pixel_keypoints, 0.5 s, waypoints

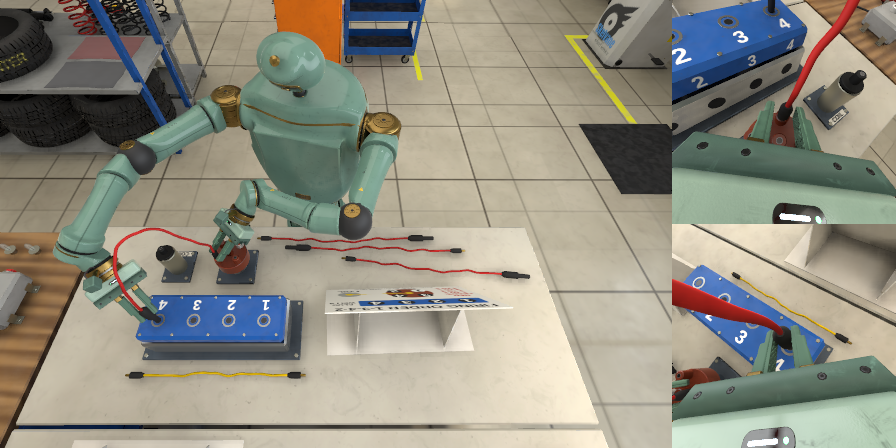R -452 212 754, 49 80 34, -70 59 -40, 20. L -340 83 905, -56 80 22, -70 -60 39, 27. Base. Camera 957, 1 -54 -84

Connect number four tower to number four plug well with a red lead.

R278578516318628509310637520 L402492500 B500500500
